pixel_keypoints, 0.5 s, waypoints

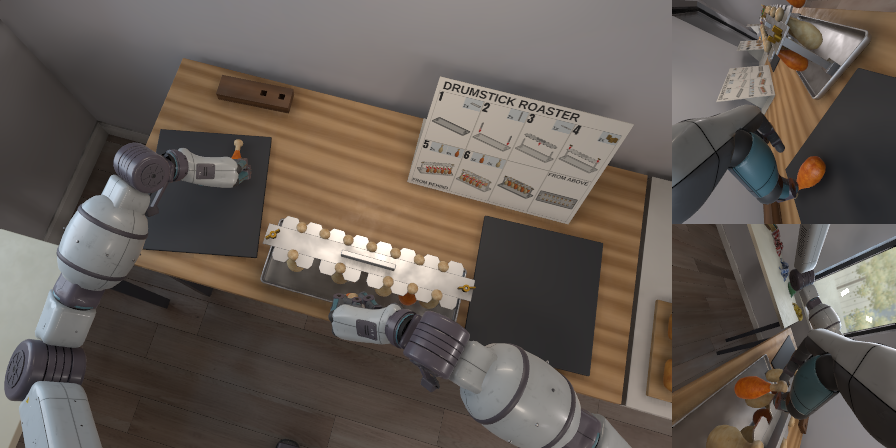R 34 152 1001, -5 -30 95, -100 6 -3, 8, tips 22 38 153, 24 77 155, 9 56 78. L -255 -137 1195, 7 -27 96, -99 -11 4, 32, tips 21 -22 153, 21 -94 155, 9 -54 92. Base. Camera 1216, 0 -28 -96

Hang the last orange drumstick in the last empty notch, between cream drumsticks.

R526646528525603525515604525t503510497i501489497m500500500 L383419522386409521404411522t500500500i500500500m500500500 B500500500
